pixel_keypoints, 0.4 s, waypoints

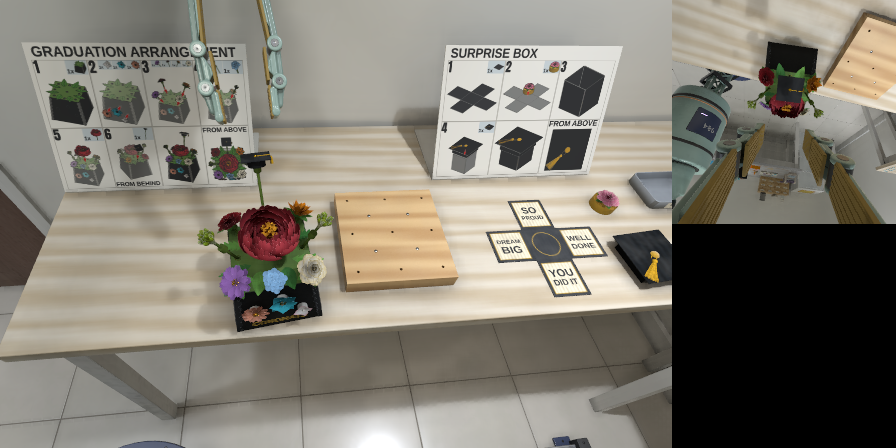R -127 -171 535, 13 98 16, 97 -16 18, 63. Base. Camera 671, 6 -60 -80

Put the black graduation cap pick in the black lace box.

done
